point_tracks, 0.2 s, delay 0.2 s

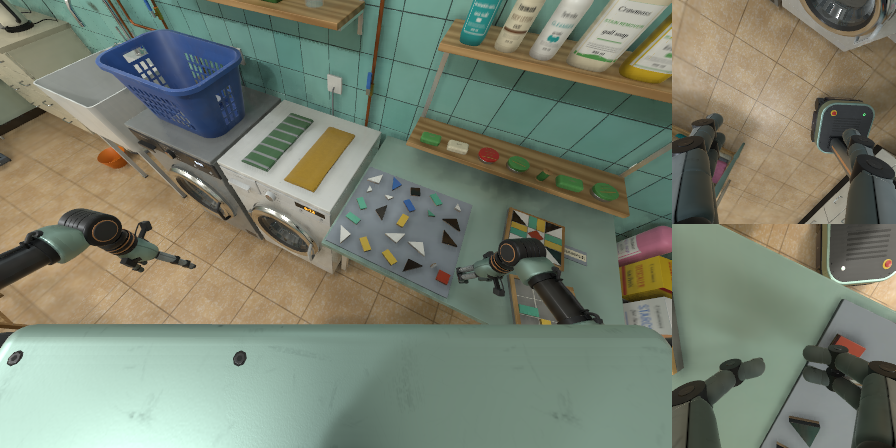R 460 187 760, 0 50 87, -100 -3 2, 36, tips 0 -27 130, 12 26 131, -12 26 131. L -511 124 671, 0 50 87, 100 0 0, 126, tips 0 75 145, 12 -74 147, -12 -74 147. Base. Camera 801, 0 -50 -87
0: (492.2, 266.3, 0.656)
1: (479.1, 278.4, 0.759)
2: (462.4, 277.8, 0.760)
3: (0.000, -0.027, 0.130)
4: (0.012, 0.026, 0.131)
5: (-0.012, 0.026, 0.131)
10: (133.2, 248.3, 0.567)
11: (188.9, 264.5, 0.671)
12: (140.2, 264.4, 0.671)
13: (0.000, 0.075, 0.145)
14: (0.012, -0.074, 0.147)
15: (-0.012, -0.074, 0.147)
base: (0.000, 0.000, 0.000)

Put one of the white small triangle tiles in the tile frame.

0: (476.8, 257.8, 0.670)
1: (463.8, 266.6, 0.780)
2: (451.9, 274.7, 0.766)
10: (133.2, 248.3, 0.567)
11: (188.8, 264.5, 0.671)
12: (140.2, 264.4, 0.671)
